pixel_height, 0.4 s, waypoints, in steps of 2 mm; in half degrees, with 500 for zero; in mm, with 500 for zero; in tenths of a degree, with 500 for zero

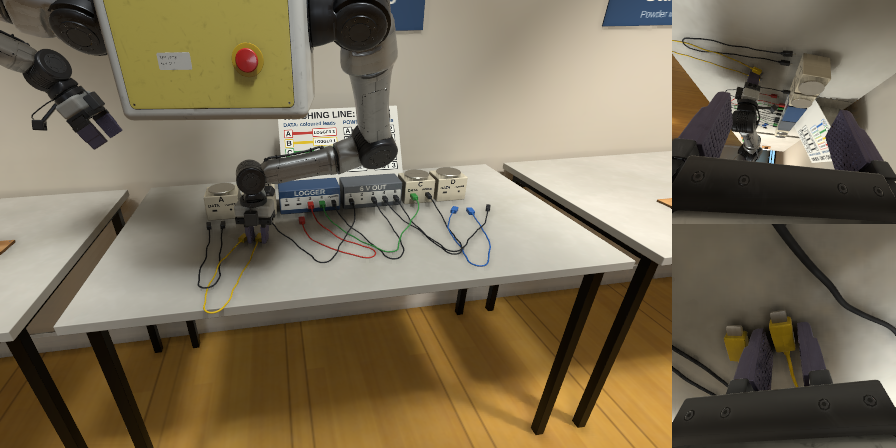R -221 515 907, 0 100 0, 100 0 -7, 28. L -575 241 940, 47 88 7, -15 0 99, 94. Base. Camera 1270, -1 47 88, 100 2 0

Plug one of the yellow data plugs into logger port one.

R257236377500499500472 B500500500
